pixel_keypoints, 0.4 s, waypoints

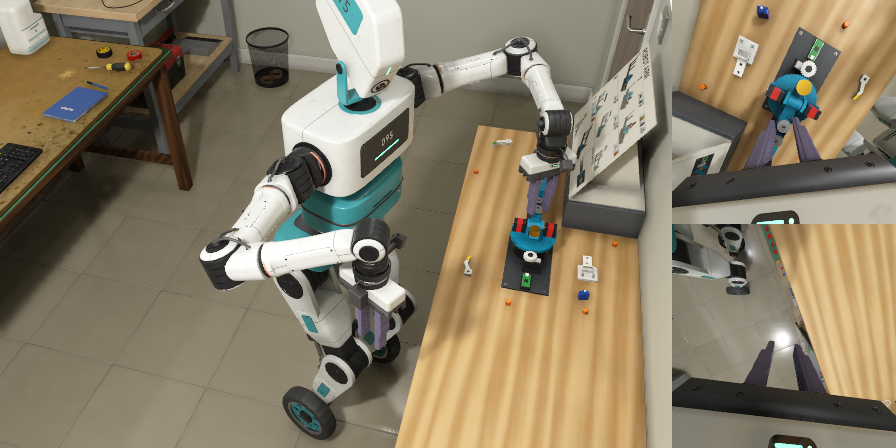R 72 220 1318, 4 74 67, 68 47 -57, 35. L 523 -43 1725, 4 74 67, -95 23 -21, 31. Base. Camera 2110, -4 -74 -67

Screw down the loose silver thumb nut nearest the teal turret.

R535604500525653500545677500 L708419500696475502703472498 B499500500
